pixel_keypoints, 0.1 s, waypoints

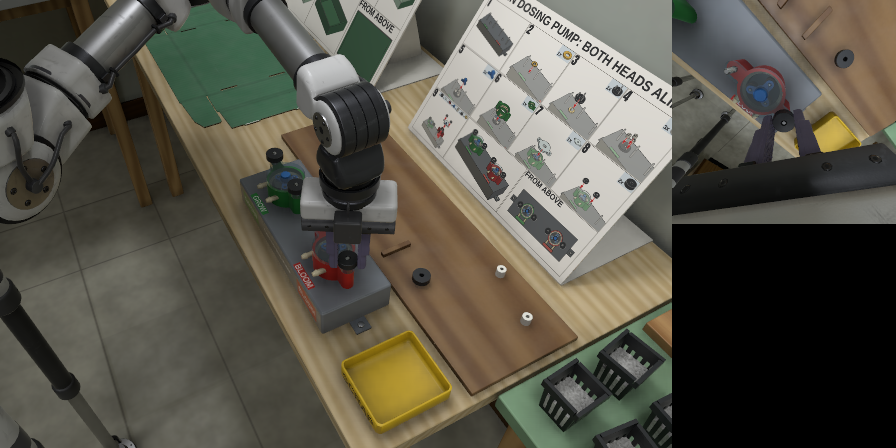R 16 44 774, 0 68 73, 100 4 -4, 25. Base. Camera 706, 0 -68 -73

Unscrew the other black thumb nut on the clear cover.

R511450499490553493530542506 B500500500
